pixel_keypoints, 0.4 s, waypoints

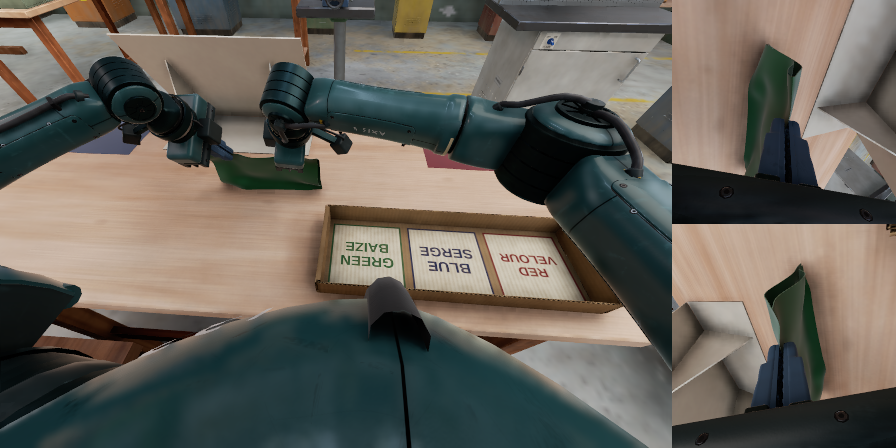R -88 -140 526, -14 9 99, -6 99 -10, 2. L -231 -148 532, 18 11 98, 6 -99 10, 2. Base. Head 10 52. Camera 443, 0 -62 -79

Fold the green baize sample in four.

R453382494456406496455427495 L344374492389401495387421493 B500500500 E499500
